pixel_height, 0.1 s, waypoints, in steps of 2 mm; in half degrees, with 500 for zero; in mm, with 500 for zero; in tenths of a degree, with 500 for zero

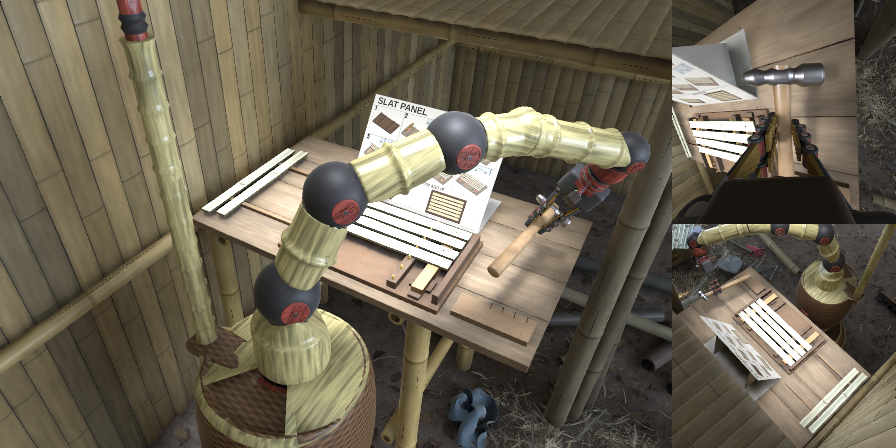R 485 797 1041, -35 88 31, 66 47 -58, 22. Base. Camera 1713, -1 61 80, 100 2 0

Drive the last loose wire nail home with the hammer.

R553229438480489473478 B500500500
